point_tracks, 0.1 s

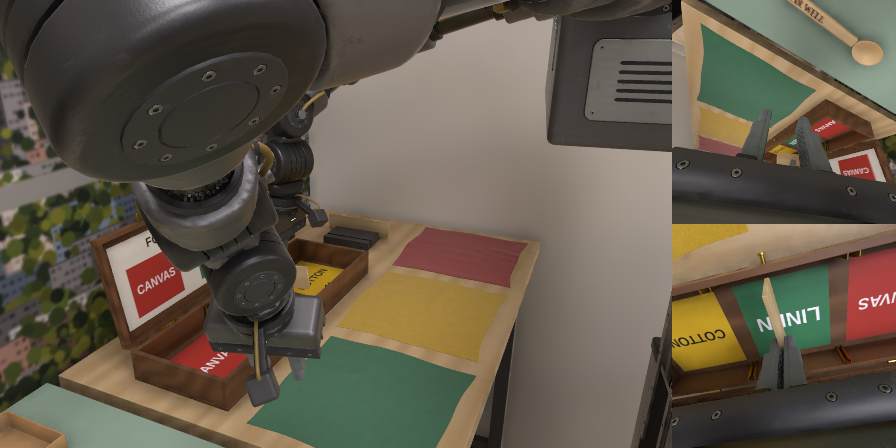R -109 82 1058, -11 91 41, -43 32 -84, 3. L -62 161 649, 8 63 77, -99 -4 13, 30. Base. Camera 553, -1 -93 -35
0: (280.7, 207.7, 1.009)
1: (278.9, 265.2, 1.067)
2: (272.4, 270.0, 1.048)
10: (261.2, 310.8, 0.557)
11: (258.7, 364.1, 0.653)
12: (301.9, 367.3, 0.646)
base: (0.000, 0.000, 0.000)

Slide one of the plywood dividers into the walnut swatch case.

0: (264.1, 218.9, 0.960)
1: (262.9, 278.8, 1.017)
2: (256.5, 283.5, 1.000)
10: (261.4, 311.0, 0.557)
11: (259.0, 364.2, 0.653)
12: (302.1, 367.4, 0.646)
